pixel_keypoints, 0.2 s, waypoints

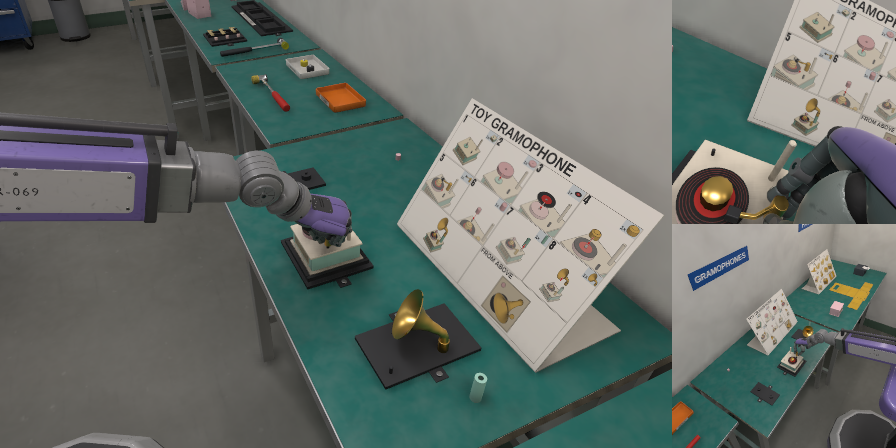R -16 24 950, -2 61 80, 97 -17 15, 6, tips 16 37 122, 23 60 122, 7 56 122, -8 29 64, -17 30 57. Base. Camera 692, -1 -79 -62

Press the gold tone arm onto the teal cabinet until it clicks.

R491455500486520501496516500t500507498i499497499m499497499r500500500l501500500 B500500500
